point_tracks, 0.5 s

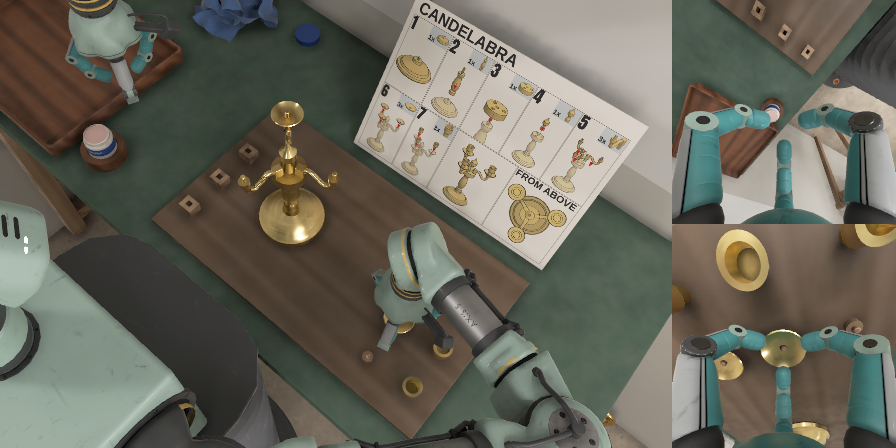R 102 154 1037, -3 47 88, -100 3 -5, 43, tips 0 -30 134, 25 14 132, -25 14 132. L -312 -212 941, -3 47 88, 41 81 -42, 35, tips 0 25 132, 22 -12 132, -22 -12 132. Base. Camera 1011, 3 -47 -88
0: (407.1, 289.3, 0.932)
1: (416.7, 316.8, 1.039)
2: (378.5, 318.1, 1.036)
3: (0.000, -0.030, 0.134)
4: (0.025, 0.014, 0.132)
5: (-0.025, 0.014, 0.132)
10: (100.6, 18.9, 0.835)
11: (129.7, 93.5, 0.929)
12: (119.5, 67.2, 0.952)
13: (0.000, 0.025, 0.132)
14: (0.022, -0.012, 0.132)
15: (-0.022, -0.012, 0.132)
base: (0.000, 0.000, 0.000)

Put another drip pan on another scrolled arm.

0: (408.8, 282.8, 0.912)
1: (413.8, 311.6, 1.018)
2: (384.1, 312.6, 1.016)
3: (0.000, -0.028, 0.133)
4: (0.017, 0.010, 0.128)
5: (-0.017, 0.010, 0.128)
10: (100.7, 18.9, 0.835)
11: (129.8, 93.4, 0.929)
12: (119.7, 67.2, 0.952)
13: (0.000, 0.026, 0.132)
15: (-0.022, -0.013, 0.132)
